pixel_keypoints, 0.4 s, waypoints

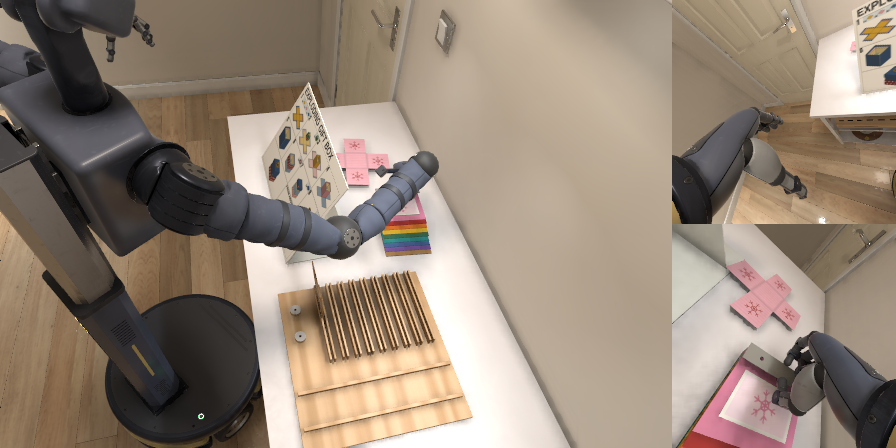R 184 -95 1317, -3 65 76, -13 -75 64, 10, tips 17 29 107, 18 63 108, 6 45 64, -10 42 57, -22 41 52. L -542 -460 1176, -6 63 78, -66 56 -50, 96, tips 15 12 123, 21 -106 124, 4 -106 125, -13 -107 122, -28 -104 102. Base. Camera 1002, 6 -63 -78

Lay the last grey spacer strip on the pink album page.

R567406501562455504560448499t499502498i501496498m500500501r501499500l501499501 L281170500 B500500500
